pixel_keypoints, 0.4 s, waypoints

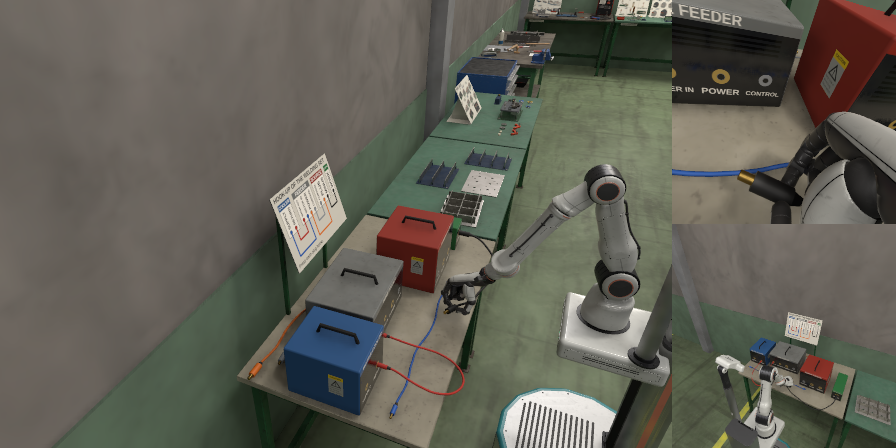R 454 334 1865, -19 93 30, -58 -36 74, 7, tips 24 46 154, 25 84 156, 9 64 89, -14 61 80, -31 59 72. Base. Camera 1318, -3 -85 -52

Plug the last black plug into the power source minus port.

R640545538627583546626580542t502521490i504481490m500500500r500500500l501500500 B500500500
